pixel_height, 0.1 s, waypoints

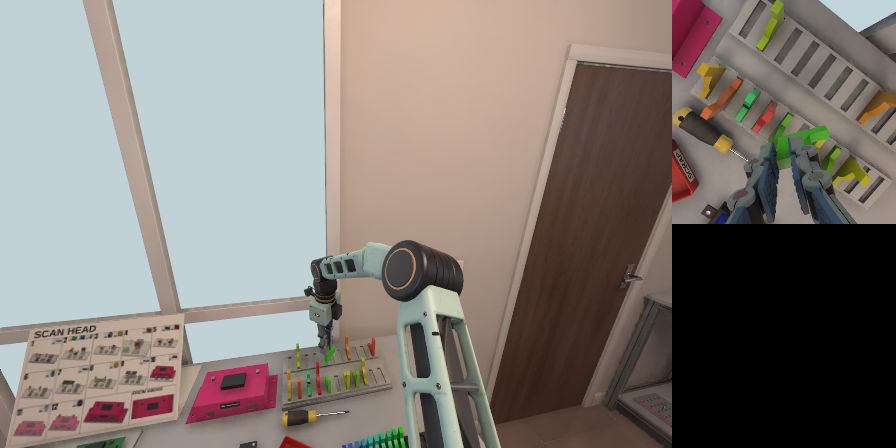R -33 585 595, 0 100 0, 48 0 88, 13. Base. Camera 757, 0 28 96, 100 0 0

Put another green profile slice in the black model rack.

R329347172499518499496 B501501500
